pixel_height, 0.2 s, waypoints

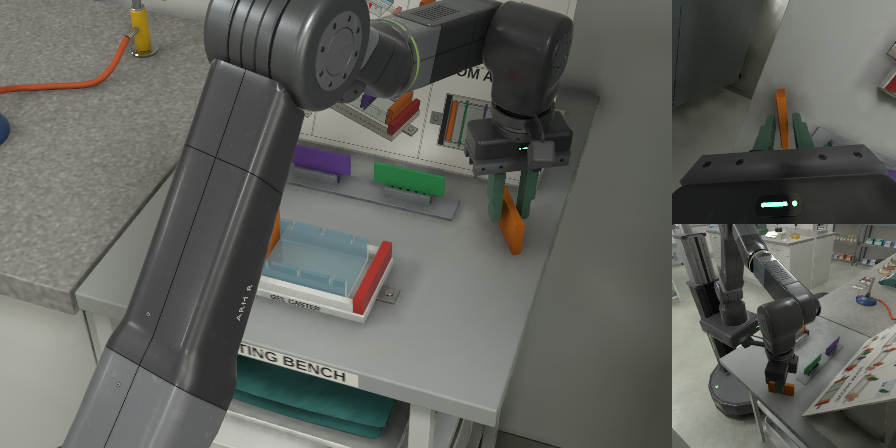R 197 774 925, -1 100 0, -98 -1 -17, 24. Camera 815, -1 65 76, 100 1 0

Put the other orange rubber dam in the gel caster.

R508207041500500500493
